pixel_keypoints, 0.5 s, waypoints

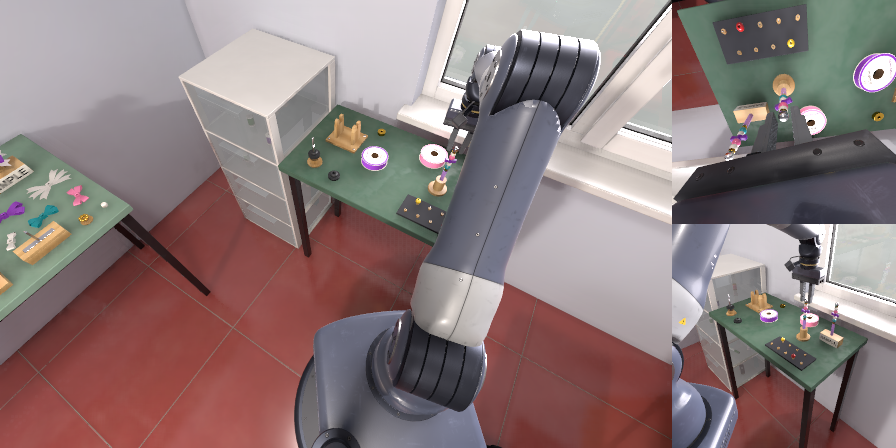R 326 -209 808, 0 53 85, -92 -34 21, 22. Base. Camera 755, 0 -53 -85

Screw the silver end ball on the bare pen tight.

R636327499623378514614389485 B500500500
